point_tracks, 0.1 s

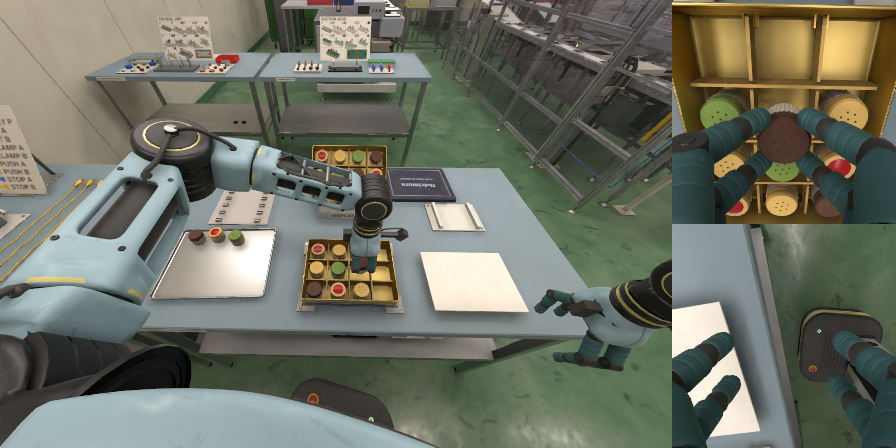R 425 205 422, 0 64 77, -17 76 -63, 70, tips 19 -43 131, 19 43 131, -19 43 131, -19 -43 131. L 64 95 575, -1 65 76, -2 76 -65, 18, tips 19 17 131, 19 -17 131, -19 -17 131, -19 17 130. Base. Head 15 50. Camera 1428, 0 -64 -77
0: (623.2, 309.8, 0.330)
1: (550.1, 308.1, 0.450)
2: (572.2, 358.9, 0.394)
3: (0.019, -0.043, 0.131)
4: (0.019, 0.043, 0.131)
5: (-0.019, 0.043, 0.131)
6: (-0.019, -0.043, 0.131)
10: (365.1, 231.1, 0.483)
11: (360.3, 266.7, 0.562)
12: (359.5, 253.8, 0.587)
13: (0.019, 0.017, 0.131)
14: (0.019, -0.017, 0.131)
15: (-0.019, -0.017, 0.131)
16: (-0.019, 0.017, 0.130)
base: (0.000, 0.000, 0.000)
head: (0.259, 0.872)

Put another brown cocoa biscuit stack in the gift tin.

0: (622.7, 309.5, 0.330)
1: (549.8, 308.1, 0.450)
2: (571.8, 358.6, 0.394)
3: (0.019, -0.043, 0.130)
10: (364.1, 239.3, 0.507)
11: (360.0, 269.7, 0.591)
12: (359.5, 261.8, 0.606)
13: (0.019, 0.007, 0.128)
14: (0.019, -0.003, 0.126)
15: (-0.019, -0.003, 0.126)
16: (-0.019, 0.005, 0.126)
